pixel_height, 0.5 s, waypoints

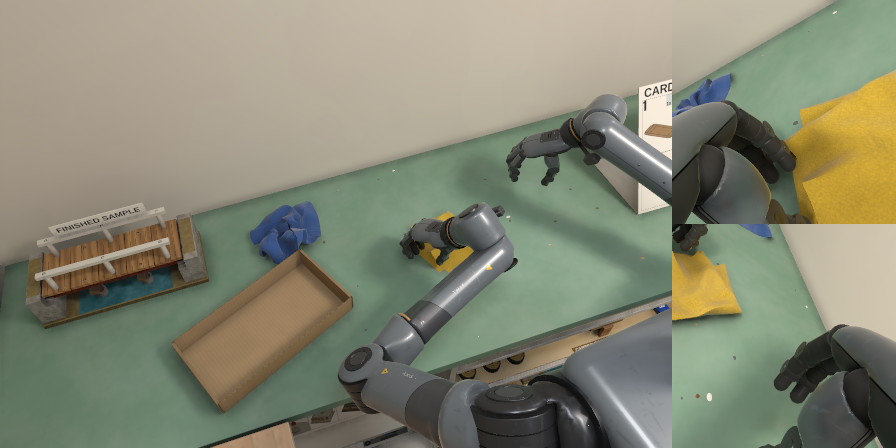R 392 931 879, 0 100 0, -93 0 38, 50, tips 17 14 124, 27 80 125, 6 80 125, -16 80 121. L 144 996 719, -2 100 -1, 75 1 -67, 39, tips 17 -19 124, 26 -74 125, 6 -75 125, -15 -75 121. Camera 1027, -5 77 63, 100 7 0

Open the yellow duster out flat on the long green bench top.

R530176095t500499500i500501500m500501499r500500500 L427254025500500500499t500500500i500500500m500500500r500500500
